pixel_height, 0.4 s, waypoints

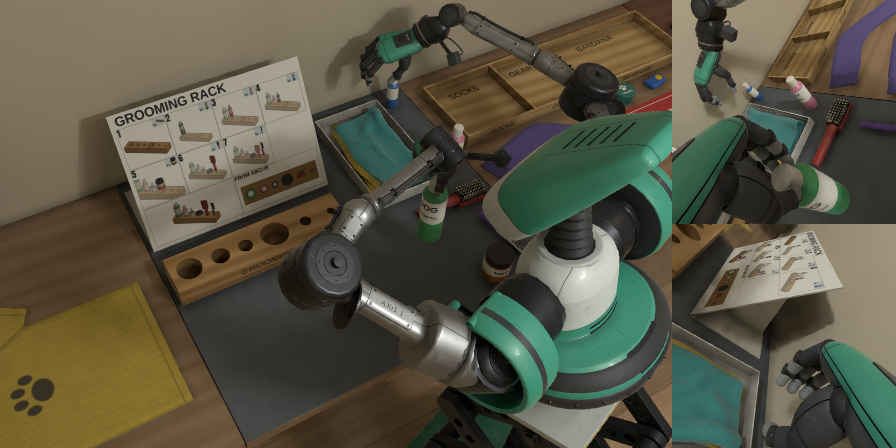R 133 1111 1344, -25 96 14, -94 -21 -27, 40, tips 15 20 124, 21 74 125, 4 74 125, -13 74 122, -28 76 109. L 227 1053 970, 0 100 0, -12 0 -99, 21, tips 15 -31 124, 21 -67 125, 3 -67 126, -13 -61 122, -28 -63 109. Base. Camera 1272, 2 77 63, 100 -3 0

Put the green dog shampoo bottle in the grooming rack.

R380079162t500500500i500500500m500500500r500499500l500500500 L360190234500455500485t502475491i499515495m501511496r500499500l500500500
